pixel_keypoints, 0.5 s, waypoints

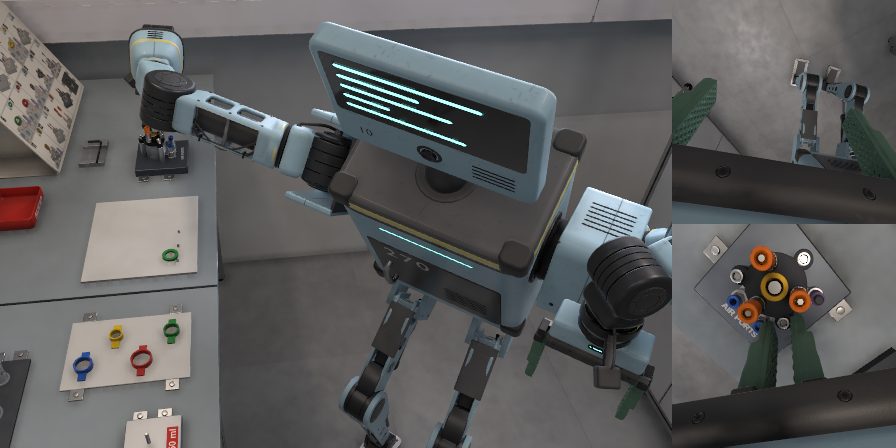R -429 -243 1560, -11 86 51, -93 -26 25, 13. L 318 215 838, -3 75 66, -85 -37 38, 110. Base. Camera 951, 3 -75 -66

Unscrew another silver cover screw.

R326284499331357498321350502 B500500500
